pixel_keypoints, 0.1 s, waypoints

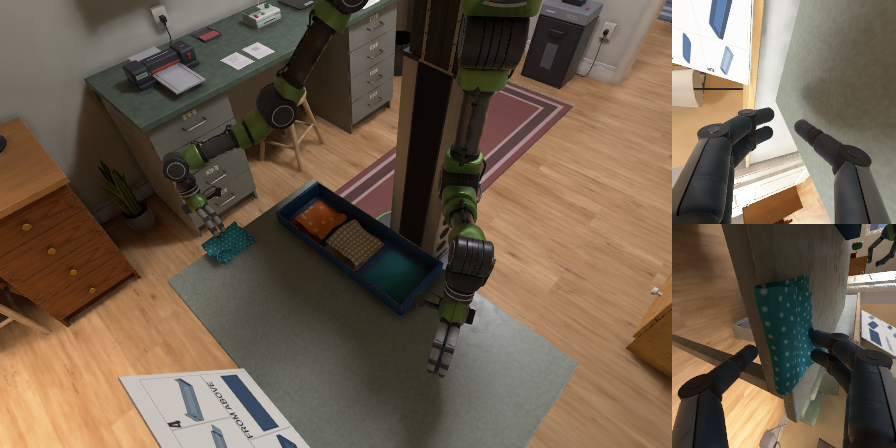R -358 32 1231, 59 81 -6, 27 -26 -93, 58, tips 0 -38 146, 12 37 146, -12 37 147. L 206 289 820, -34 92 -19, 23 28 93, 22, tips 0 20 146, 12 -19 147, -12 -19 147. Base. Camera 950, -7 -64 -77

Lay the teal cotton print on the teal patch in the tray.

R363469494385521499385511492t500500499i500500500m500500500 L617625500599709503600711496t500501500i500499500m500500500 B500500500
